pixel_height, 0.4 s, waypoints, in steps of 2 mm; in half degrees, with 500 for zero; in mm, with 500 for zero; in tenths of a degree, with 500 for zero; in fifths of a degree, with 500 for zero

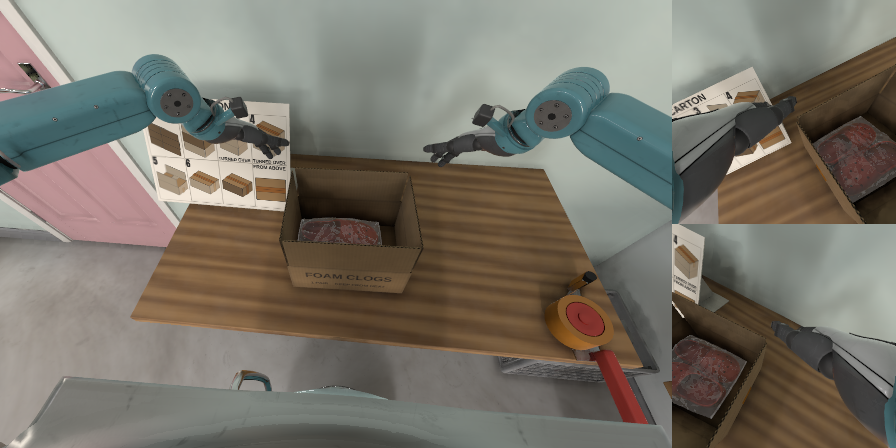R 219 396 393, -36 91 -22, 9 27 96, 25, tips 68 88 87, 31 123 114, 6 133 120. L -148 398 421, 32 91 -27, -6 -26 -96, 25, tips 69 -87 86, 31 -123 113, 5 -132 120. Base. Head 4 54. Camera 1463, 0 81 59, 100 0 0

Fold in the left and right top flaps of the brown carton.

R447179532502496501499t499500500i500498501m500499501 L262171531501501500499t499499500i500503502m500503502 E499500
